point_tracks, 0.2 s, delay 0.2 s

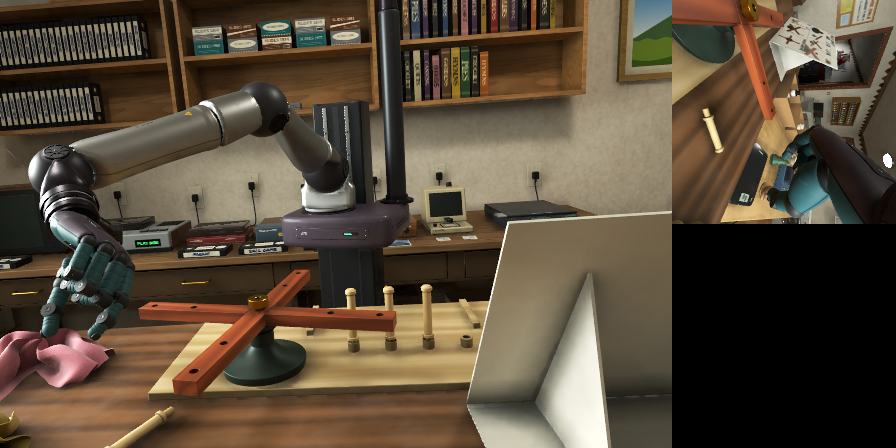R -286 112 510, -12 85 -52, 96 -2 -26, 29, tips 15 16 124, 15 77 125, 7 44 74, -10 40 66, -21 39 59. Base. Camera 348, -7 -98 -19
0: (114.4, 231.6, 0.572)
1: (55.9, 324.6, 0.517)
2: (92.3, 326.3, 0.504)
3: (0.015, 0.016, 0.124)
4: (0.015, 0.077, 0.125)
5: (0.007, 0.044, 0.074)
6: (-0.010, 0.040, 0.066)
7: (-0.021, 0.039, 0.059)
base: (0.000, 0.000, 0.000)

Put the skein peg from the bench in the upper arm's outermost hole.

0: (133.0, 251.1, 0.555)
1: (114.3, 350.9, 0.557)
2: (135.8, 355.5, 0.540)
3: (0.015, 0.025, 0.124)
4: (0.015, 0.069, 0.125)
5: (0.006, 0.044, 0.074)
6: (-0.010, 0.040, 0.067)
